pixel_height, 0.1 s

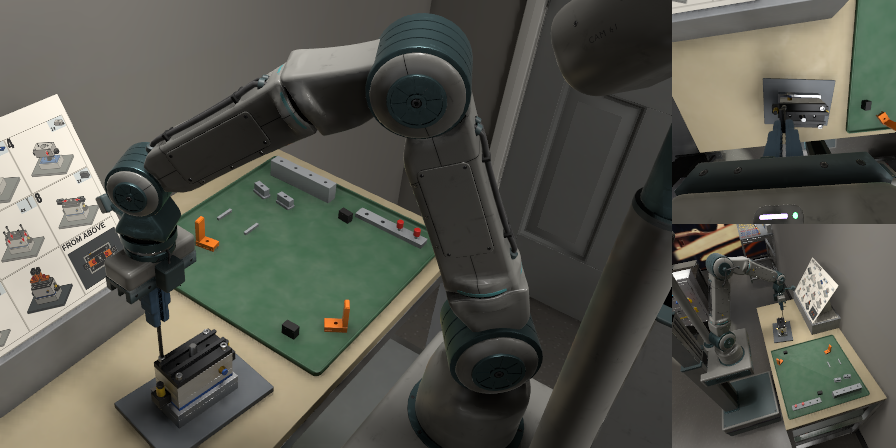R -186 720 693, 0 100 0, 61 0 79, 4. Base. Camera 922, 5 62 79, 100 -8 0

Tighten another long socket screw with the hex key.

R156314200500440500496 B500500500
